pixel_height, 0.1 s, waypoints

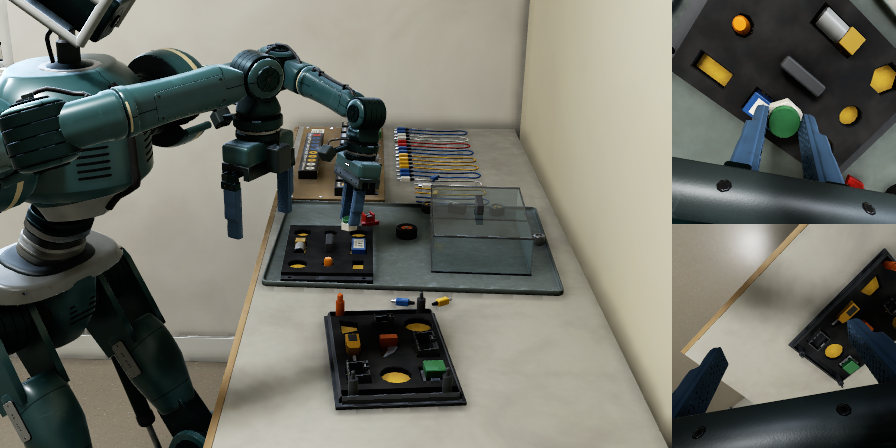R -108 503 1297, 0 100 0, 53 0 85, 110. L 29 687 1774, -14 99 -8, -41 1 91, 29. Base. Camera 772, 0 37 93, 100 0 0

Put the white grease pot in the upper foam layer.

R260216269 L315206081500503501472 B500500500
